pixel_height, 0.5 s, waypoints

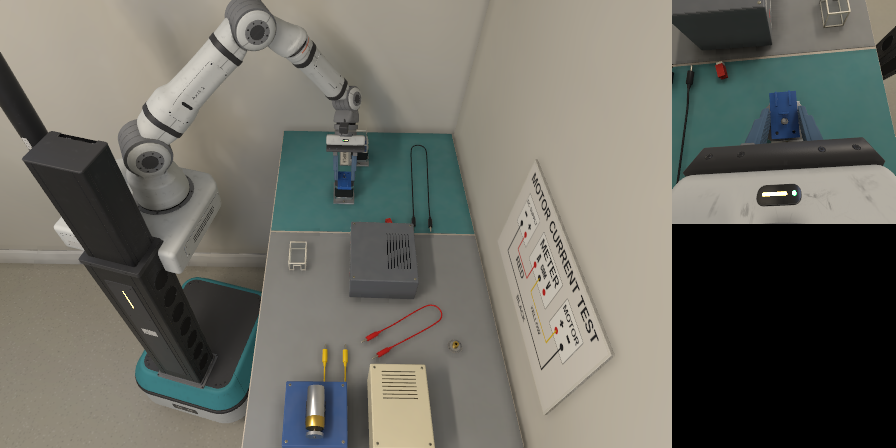R 38 964 985, -1 80 -60, -100 -1 1, 39. Base. Camera 1045, 1 77 64, 100 -1 0

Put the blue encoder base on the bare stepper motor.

R343176078500500500523 B500500500
